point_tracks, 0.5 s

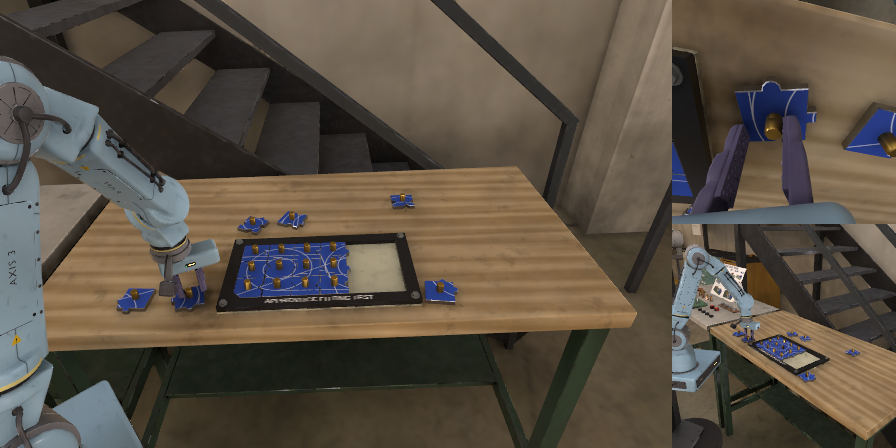R -294 127 841, 3 83 56, -90 26 -34, 30. Base. Camera 594, -3 -83 -56
0: (166.9, 238.6, 0.773)
1: (195.4, 284.9, 0.849)
2: (168.7, 293.0, 0.832)
base: (0.000, 0.000, 0.000)

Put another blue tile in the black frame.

0: (169.1, 240.5, 0.777)
1: (189.5, 288.8, 0.848)
2: (178.8, 292.1, 0.841)
